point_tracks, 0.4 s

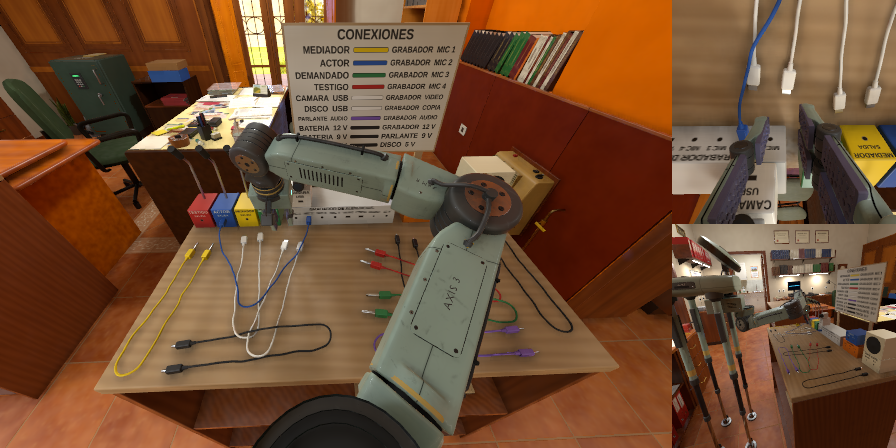R -142 -10 634, -1 48 88, -100 1 -2, 28. Base. Head 0 41. Camera 507, 0 -75 -66
0: (271.1, 192.1, 0.529)
1: (290.3, 219.1, 0.635)
2: (271.9, 219.4, 0.634)
base: (0.000, 0.000, 0.000)
head: (0.001, 0.719)

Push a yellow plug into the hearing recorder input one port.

0: (235.9, 199.6, 0.509)
1: (262.5, 226.4, 0.614)
2: (243.6, 226.2, 0.614)
